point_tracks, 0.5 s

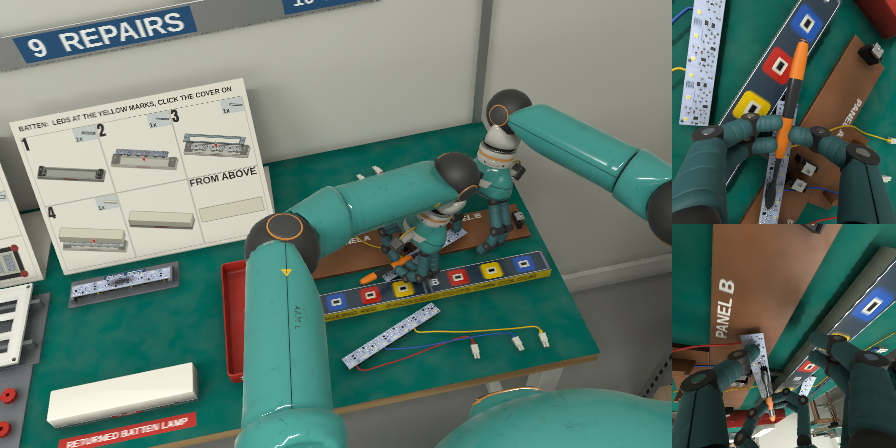R 243 19 1090, -14 84 52, 58 49 -65, 54, tips 0 -36 145, 12 35 146, -12 35 146. L 108 73 1066, -28 61 74, -64 -69 32, 6, tips 0 12 129, 12 -9 131, -12 -13 128. Base. Camera 910, -10 -64 -76
0: (488.8, 174.3, 1.029)
1: (455.9, 223.4, 1.114)
2: (485.9, 244.1, 1.067)
3: (0.000, -0.036, 0.145)
4: (0.012, 0.035, 0.146)
5: (-0.012, 0.035, 0.146)
10: (423.4, 223.1, 0.977)
11: (391.6, 259.5, 1.070)
12: (401.7, 270.2, 1.062)
13: (0.000, 0.012, 0.129)
14: (0.012, -0.009, 0.131)
15: (-0.012, -0.013, 0.128)
base: (0.000, 0.000, 0.000)

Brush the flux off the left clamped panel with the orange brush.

0: (488.3, 176.2, 1.033)
1: (455.5, 225.0, 1.119)
2: (487.0, 246.6, 1.068)
3: (0.000, -0.039, 0.146)
4: (0.012, 0.036, 0.146)
5: (-0.012, 0.036, 0.146)
10: (402.0, 235.3, 0.964)
11: (372.7, 272.7, 1.056)
12: (380.4, 281.0, 1.049)
13: (0.000, 0.002, 0.123)
14: (0.012, 0.006, 0.119)
15: (-0.012, -0.007, 0.125)
